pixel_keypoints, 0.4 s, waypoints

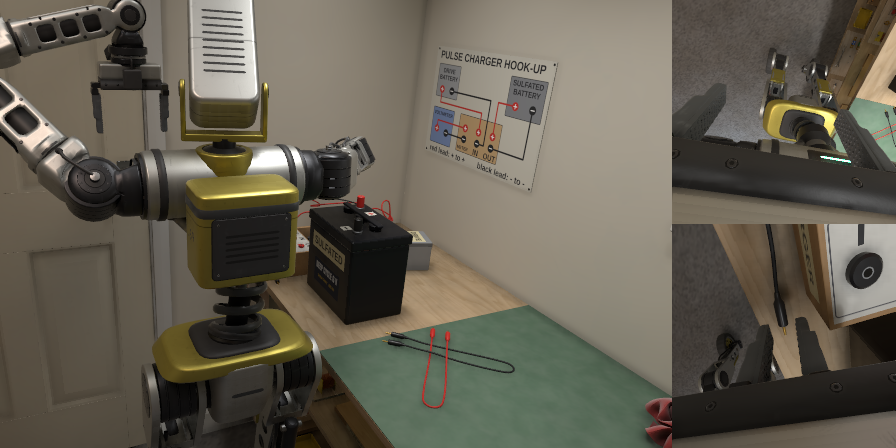R -175 120 1622, 5 95 32, 92 -16 35, 24. L -406 -196 1101, -7 93 35, 89 -10 45, 110. Base. Camera 754, 7 -93 -35

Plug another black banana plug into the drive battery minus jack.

R437522507435580508446577506 L294260500
